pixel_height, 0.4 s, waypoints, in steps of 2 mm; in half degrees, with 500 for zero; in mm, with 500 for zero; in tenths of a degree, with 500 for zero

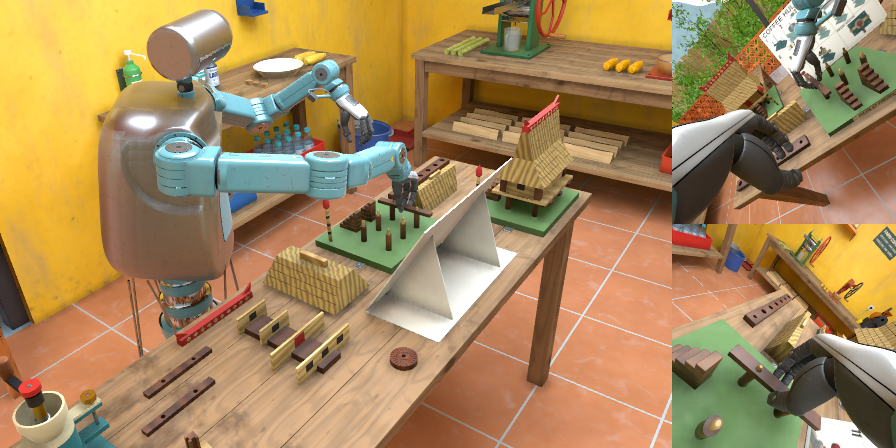R 151 803 1491, -1 100 2, 59 -1 81, 17, tips 14 29 125, 24 61 125, 6 61 125. L 27 705 1743, 0 100 0, -87 0 50, 27, tips 16 -26 124, 24 -68 126, 6 -68 125. Base. Camera 1641, -2 50 87, 100 5 0

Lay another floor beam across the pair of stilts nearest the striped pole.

R400197433500501499513t500495500i500507500m500508500 L355139468500499500499t500499500i500500500m500500500 B500500500
